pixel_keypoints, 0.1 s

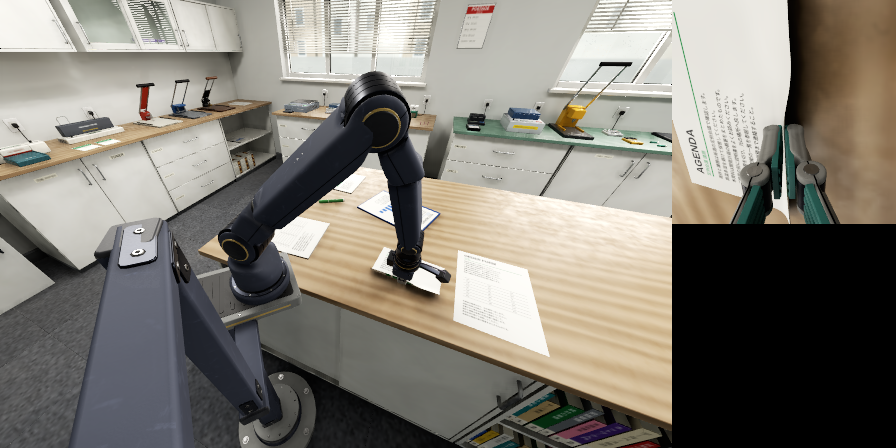R 200 163 671, 17 56 81, -45 77 -44, 2. Camera 570, 0 -79 -61

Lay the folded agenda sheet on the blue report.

R572541467568566470567571476
